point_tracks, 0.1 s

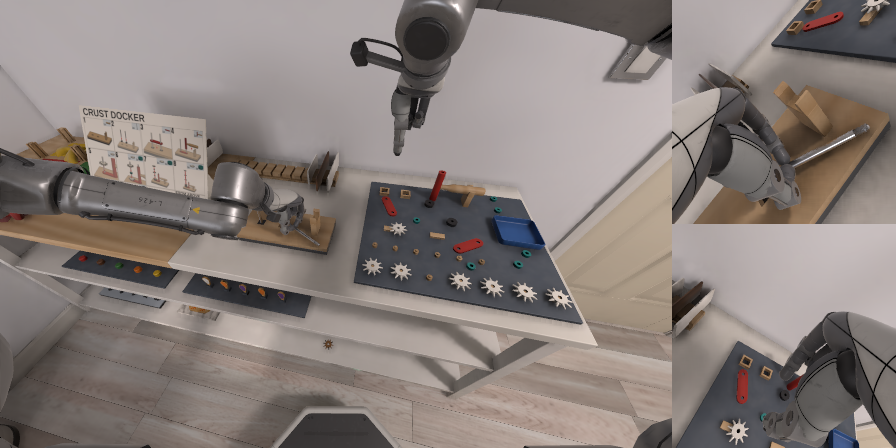R 127 -169 487, 0 70 72, 29 -68 67, 24, tips 14 23 134, 17 79 135, 7 47 80, -11 44 71. L -119 9 667, 0 70 72, -57 59 -57, 0, tips 18 -42 123, 19 -60 123, 7 -48 68, -11 -46 60. Base. Head 0 46. Camera 528, 0 -70 -72
0: (411.2, 71.9, 0.401)
1: (396.4, 144.9, 0.472)
2: (399.0, 135.0, 0.502)
3: (0.014, 0.023, 0.134)
4: (0.017, 0.079, 0.135)
5: (0.007, 0.047, 0.080)
6: (-0.011, 0.044, 0.071)
10: (285.9, 192.3, 0.581)
11: (289.9, 228.5, 0.662)
12: (294.7, 224.2, 0.673)
13: (0.018, -0.042, 0.123)
14: (0.019, -0.060, 0.123)
15: (0.007, -0.048, 0.068)
16: (-0.011, -0.046, 0.060)
base: (0.000, 0.000, 0.000)
head: (0.002, 0.797)

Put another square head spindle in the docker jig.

0: (411.2, 71.9, 0.401)
1: (396.4, 144.8, 0.472)
2: (399.0, 135.0, 0.502)
3: (0.014, 0.023, 0.133)
4: (0.016, 0.079, 0.135)
6: (-0.011, 0.044, 0.072)
10: (285.3, 192.2, 0.580)
11: (289.3, 228.4, 0.660)
12: (294.3, 224.2, 0.672)
13: (0.018, -0.050, 0.119)
14: (0.020, -0.053, 0.120)
16: (-0.011, -0.047, 0.061)
head: (0.003, 0.797)
